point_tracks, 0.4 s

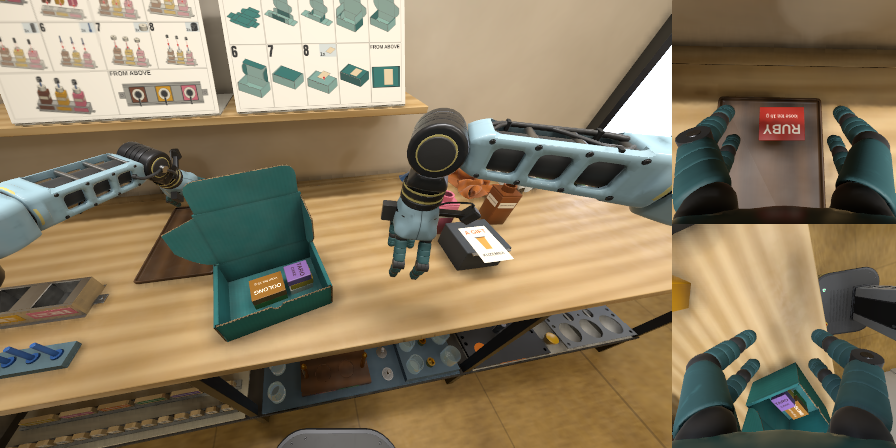R 127 61 428, 1 73 68, -14 67 -73, 57, tips 19 -36 131, 19 36 131, -19 36 131, -19 -36 131. L -422 -85 685, -10 20 97, 98 -12 13, 103, tips 19 59 131, 19 -60 131, -19 -59 131, -19 59 131. Base. Head 0 43. Camera 496, 0 -73 -68
0: (416.8, 205.5, 0.347)
1: (400.1, 240.2, 0.456)
2: (403.2, 271.5, 0.400)
3: (0.019, -0.036, 0.131)
4: (0.019, 0.036, 0.131)
5: (-0.019, 0.036, 0.131)
6: (-0.019, -0.036, 0.131)
10: (173.3, 179.8, 0.568)
11: (218.1, 193.1, 0.693)
12: (175.4, 197.2, 0.677)
13: (0.019, 0.059, 0.131)
14: (0.019, -0.060, 0.131)
15: (-0.019, -0.059, 0.131)
16: (-0.019, 0.059, 0.131)
base: (0.000, 0.000, 0.000)
head: (-0.002, 0.750)

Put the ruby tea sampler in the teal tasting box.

0: (416.8, 205.5, 0.346)
1: (400.2, 240.3, 0.456)
2: (403.2, 271.5, 0.400)
3: (0.019, -0.037, 0.131)
4: (0.019, 0.037, 0.131)
10: (178.4, 183.4, 0.591)
11: (219.8, 195.5, 0.715)
12: (180.3, 199.3, 0.700)
13: (0.019, 0.054, 0.131)
14: (0.019, -0.055, 0.131)
15: (-0.019, -0.054, 0.131)
16: (-0.019, 0.053, 0.131)
